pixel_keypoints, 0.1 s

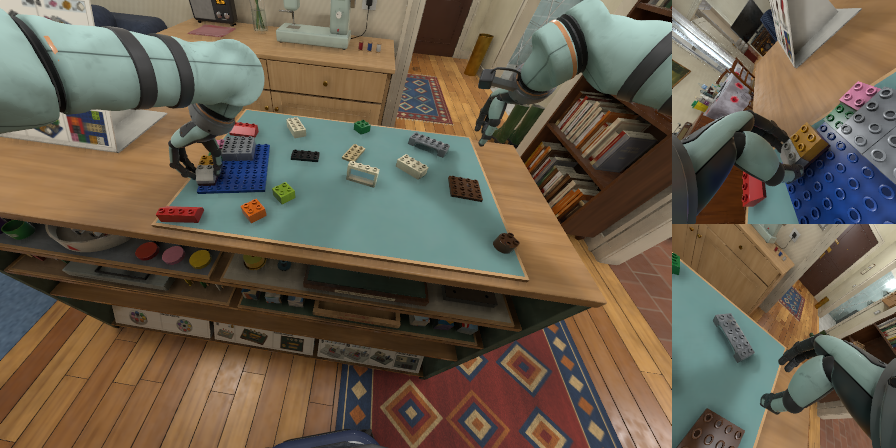R 306 -189 510, -6 64 77, 30 -72 63, 44, tips 13 11 104, 18 68 105, 4 67 105. L -256 -103 474, -7 63 77, 99 -5 13, 27, tips 12 -18 104, 18 -58 105, 3 -58 105. Base. Head -9 32. Camera 349, 6 -64 -77

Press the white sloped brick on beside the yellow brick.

R680268499645376496643352503t500500500i500500500m500500500 L342327499383419500354420498t500500500i500498500m500498500 B500500500
